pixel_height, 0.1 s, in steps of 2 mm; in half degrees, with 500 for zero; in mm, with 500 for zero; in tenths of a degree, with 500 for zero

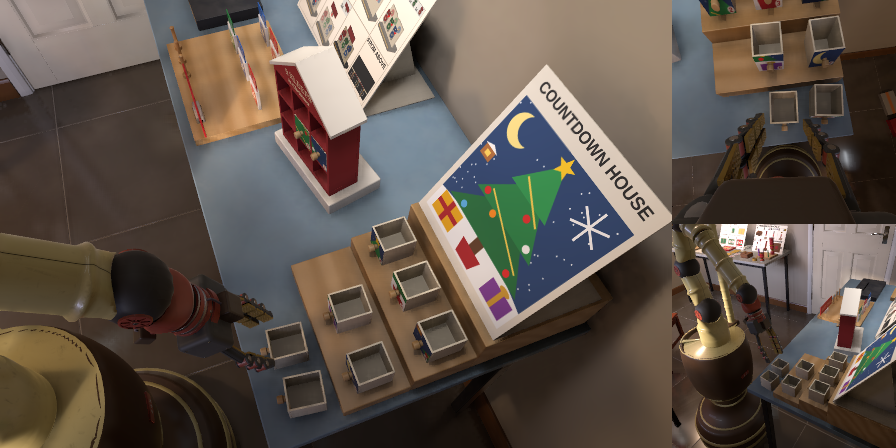R -120 772 253, 36 93 10, 26 0 -97, 61. Base. Camera 1639, 0 86 51, 100 0 0

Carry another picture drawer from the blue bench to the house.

R265341424500501500500
